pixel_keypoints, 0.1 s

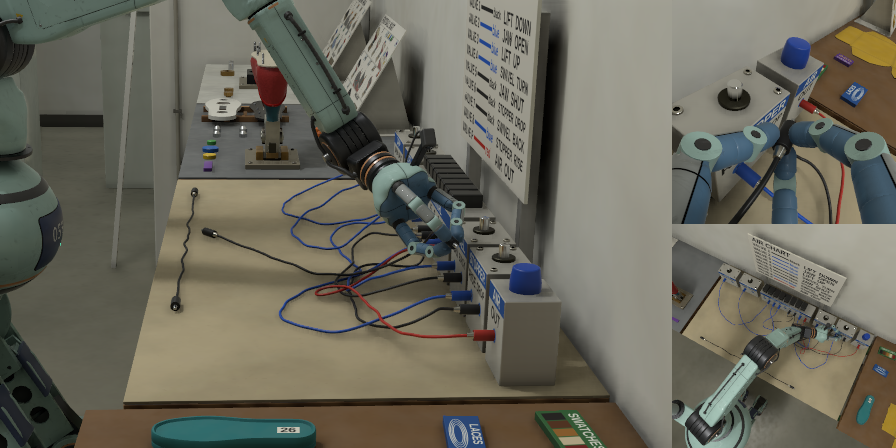R 149 19 1505, 50 56 -66, -86 35 -36, 9, tips 0 -13 145, 11 7 145, -10 7 145. Base. Camera 1344, 2 -96 -28

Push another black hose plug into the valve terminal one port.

R540443517599504520588510521t500515492i480490487m517488488 B500500500
